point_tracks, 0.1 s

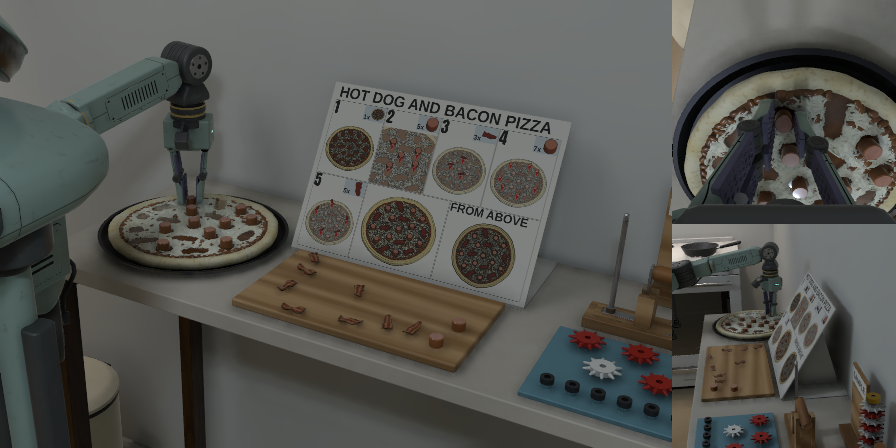R -270 -59 1752, -3 91 41, 100 3 -1, 19. Camera 711, 3 -91 -41
0: (187.8, 129.8, 1.703)
1: (179.7, 190.8, 1.752)
2: (200.8, 191.5, 1.752)

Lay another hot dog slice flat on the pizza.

0: (187.7, 129.9, 1.703)
1: (177.6, 190.8, 1.752)
2: (202.7, 191.6, 1.752)
